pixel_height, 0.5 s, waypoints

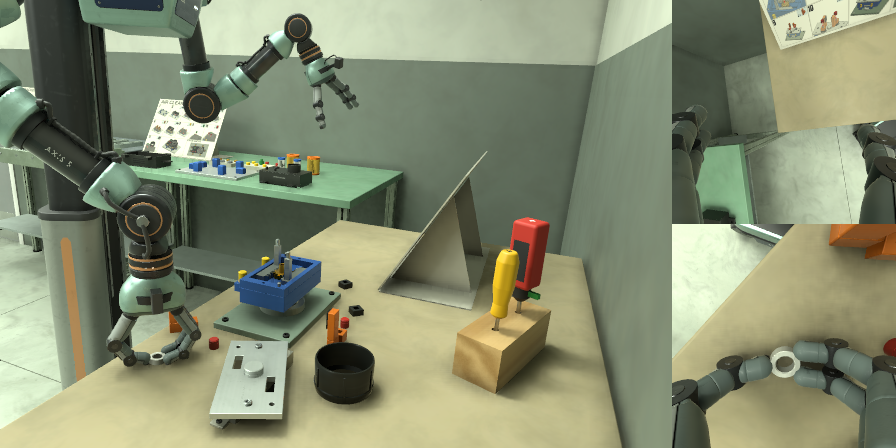R -252 418 645, 0 100 0, 89 0 46, 16, tips 0 -18 129, 12 15 130, -12 15 130. L 8 78 1341, 47 88 5, -53 33 -78, 126, tips 0 75 145, 12 -74 147, -12 -74 147. Base. Camera 418, 1 28 96, 100 -5 0

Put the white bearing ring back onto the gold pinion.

R163332040500500500485t500503499i500497499m500497499 L337112340500500500500 B500500500
